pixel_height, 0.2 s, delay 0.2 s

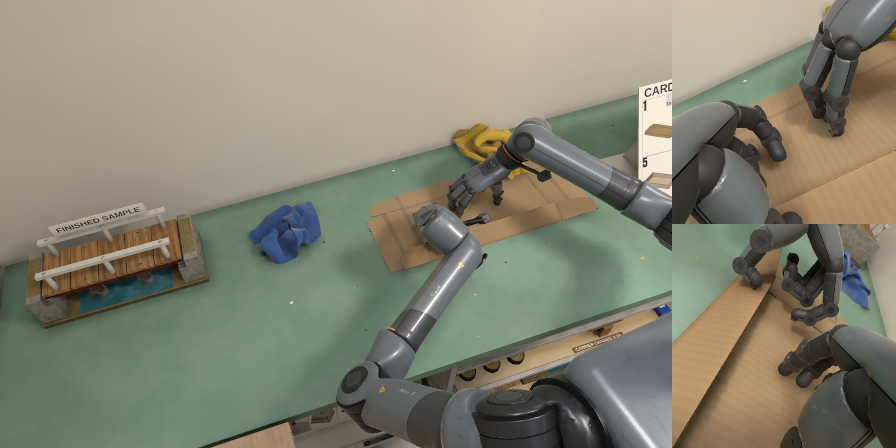R 276 1011 865, -2 100 2, -98 -2 -22, 89, tips 14 -8 123, 28 98 125, 6 99 123, -17 99 121. L 177 1007 778, 24 96 11, 34 3 -94, 27, tips 18 -17 107, 27 -78 109, 6 -44 75, -13 -40 67. Camera 1027, -5 77 63, 100 7 0

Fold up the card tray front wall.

R476209000498500498497t503503501i500500500m500500501r500500500 L442240016500500500499t499499501i500500500m500500500r500500500
